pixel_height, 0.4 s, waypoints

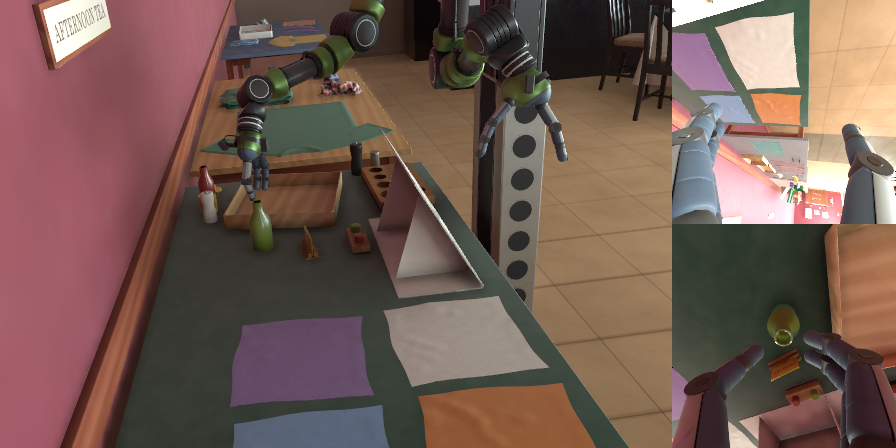R -242 578 1467, 0 100 0, 23 0 97, 44, tips 0 -31 146, 12 30 147, -12 30 147. L 318 401 1120, -14 89 -44, 99 10 -12, 126, tips 0 75 145, 12 -74 147, -12 -74 147. Base. Camera 743, -3 42 90, 100 7 0

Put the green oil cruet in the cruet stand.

R257203124500500500501t500500500i500500500m500500500 L520150342500500500500 B500500500
